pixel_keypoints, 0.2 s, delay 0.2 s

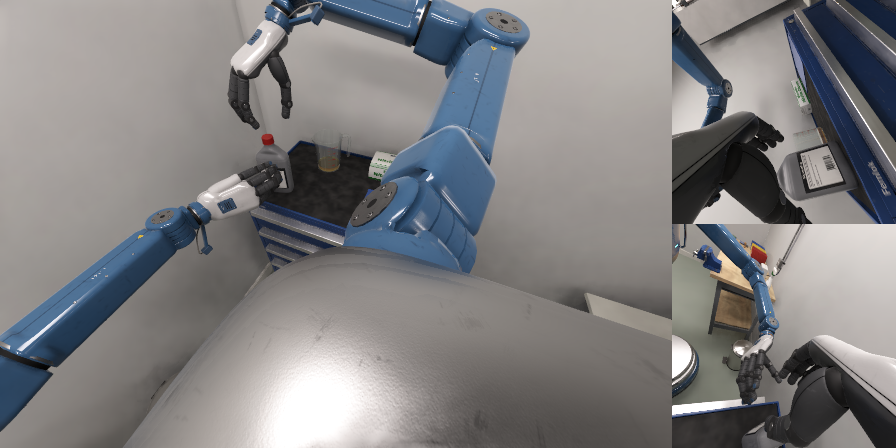R -183 -297 616, 2 65 76, -84 42 -34, 70, tips 21 20 176, 30 112 178, 6 112 178, -18 113 173, -39 115 155. L -269 -136 739, 3 -60 80, -98 14 14, 136, tips 21 15 175, 30 -148 177, 6 -149 178, -17 -150 173, -40 -148 145. Camera 605, 0 -65 -76

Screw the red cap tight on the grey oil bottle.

R421259492450331495416344489t500500500i500500500m500500500r500500500l500500500 L388475433385455455425430427t500500501i500500500m500500500r500500500l500500500
